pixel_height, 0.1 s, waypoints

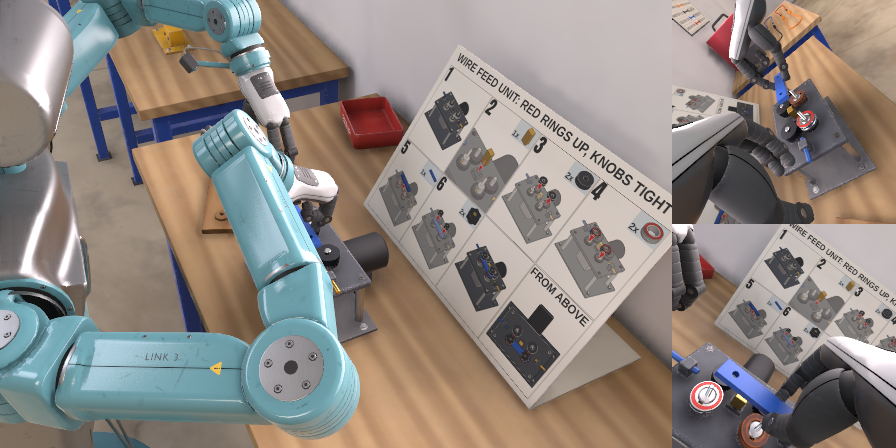R -34 594 684, -6 99 14, 90 0 43, 6, tips 15 33 124, 16 62 125, 7 45 63. L -100 598 870, 0 100 0, -63 0 78, 42, tips 15 -19 124, 24 -75 125, 6 -75 126. Base. Camera 773, 1 65 76, 100 -2 0

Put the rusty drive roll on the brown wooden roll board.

R318241189500500500494t502518494i503483494m500500500 L278173175500501500499t500500500i500501500m500500500 B500500500
